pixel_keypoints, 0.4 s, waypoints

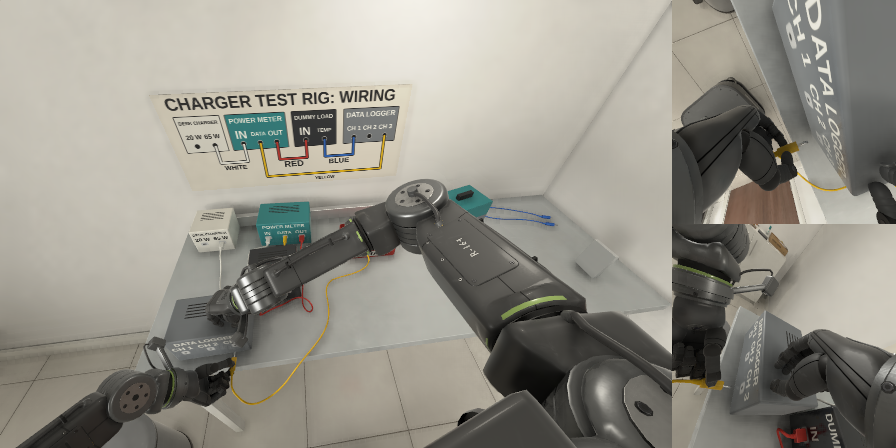R -239 219 583, -9 71 70, -95 -26 14, 14, tips 12 27 105, 20 53 105, 5 54 105, -8 34 55, -18 32 50. L -223 317 588, 84 -18 52, 19 -79 -59, 2, tips 14 -28 90, 15 -47 92, 5 -38 53, -9 -36 47, -18 -35 42. Base. Head -23 43. Camera 666, 0 -73 -68

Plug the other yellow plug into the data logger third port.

R382607514402653511386643513t504491502i500500500m500500500r499500500l500500500 L339744507400702510400707504t501494497i501506497r500500500l501501501 B500500500 E500500
